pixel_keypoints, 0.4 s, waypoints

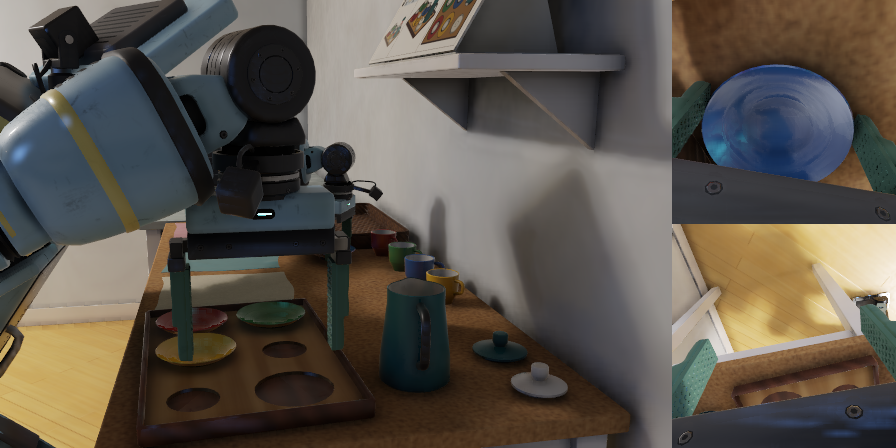R -60 92 534, 0 98 20, -98 4 -19, 110. L 5 59 1495, 0 98 20, -32 19 -93, 107. Base. Camera 378, 0 -98 -20

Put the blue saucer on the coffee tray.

R423450500 L502432487492519489510504486 B500500500
